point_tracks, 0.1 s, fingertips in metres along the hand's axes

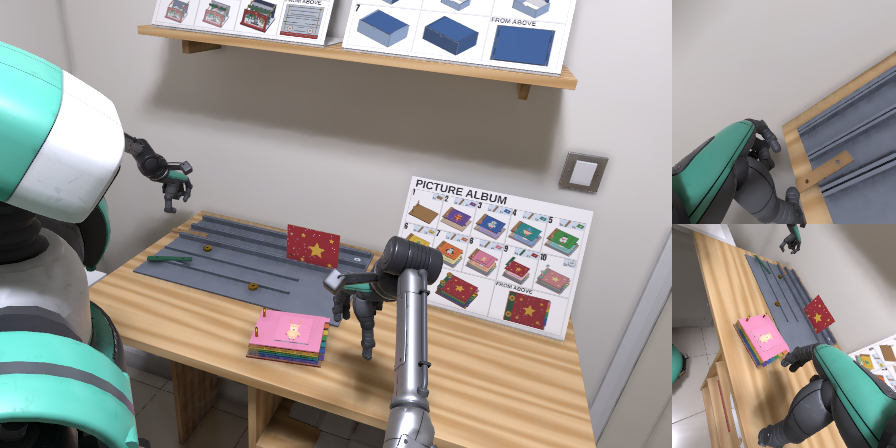R 30 179 781, -8 90 44, -39 -43 81, 86, tips 16 -4 124, 24 97 126, 6 97 125, -10 41 66, -21 39 60. L -443 -48 1328, -7 86 50, -24 47 -85, 32, tips 17 -13 112, 16 -77 108, 6 -44 75, -10 -40 66, -21 -39 59. Base. Camera 679, 8 -89 -45
0: (360.4, 269.1, 0.729)
1: (367.3, 351.3, 0.738)
2: (340.5, 311.9, 0.824)
3 thumb: (0.016, -0.004, 0.124)
4 index: (0.024, 0.097, 0.126)
5 middle: (0.006, 0.097, 0.125)
6 ring: (-0.010, 0.041, 0.066)
7 little: (-0.021, 0.039, 0.060)
10: (174.4, 167.0, 1.268)
11: (173.9, 210.2, 1.306)
12: (183.5, 202.1, 1.350)
13 thumb: (0.017, -0.013, 0.112)
14 index: (0.016, -0.077, 0.108)
15 middle: (0.006, -0.044, 0.075)
16 ring: (-0.010, -0.040, 0.066)
17 little: (-0.021, -0.039, 0.059)
base: (0.000, 0.000, 0.000)

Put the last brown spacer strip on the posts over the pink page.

0: (360.2, 268.9, 0.730)
1: (367.1, 350.9, 0.739)
2: (340.4, 311.8, 0.825)
5 middle: (0.006, 0.098, 0.125)
10: (175.5, 180.9, 1.291)
11: (174.8, 222.3, 1.331)
12: (182.1, 216.2, 1.366)
13 thumb: (0.017, -0.023, 0.106)
14 index: (0.017, -0.071, 0.108)
17 little: (-0.021, -0.039, 0.060)
